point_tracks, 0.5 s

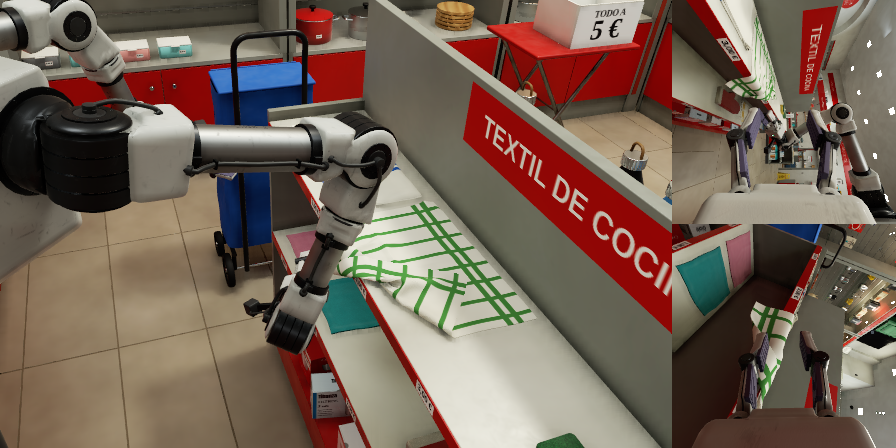R -49 86 1210, 12 -39 92, -30 -89 -34, 41. L -230 -134 1327, 93 27 -23, 4 -72 -70, 60. Camera 1686, 3 -81 -59
0: (299.3, 297.9, 1.100)
1: (314.7, 280.8, 1.220)
2: (304.8, 253.7, 1.199)
10: (178.1, 146.5, 1.355)
11: (225.6, 145.1, 1.299)
12: (228.8, 174.6, 1.355)

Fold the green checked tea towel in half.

0: (289.8, 315.9, 1.150)
1: (312.4, 292.6, 1.264)
2: (291.9, 270.4, 1.247)
10: (178.0, 146.5, 1.355)
11: (225.6, 145.1, 1.299)
12: (228.8, 174.6, 1.355)
